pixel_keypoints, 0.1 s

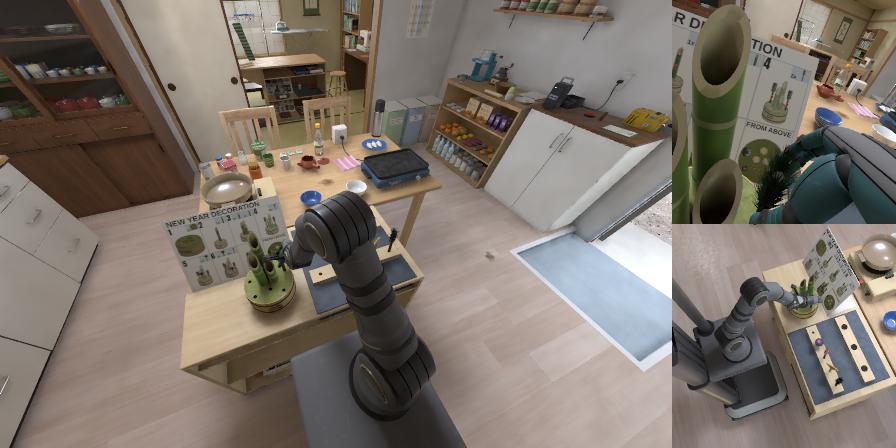R -197 119 804, -43 60 67, -2 -75 66, 52, tips 13 7 105, 18 72 106, 3 72 106. Base. Camera 847, 0 -68 -73

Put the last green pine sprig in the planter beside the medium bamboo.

R460519498447562494451533503t500500500i500500500m500500500 B500500500
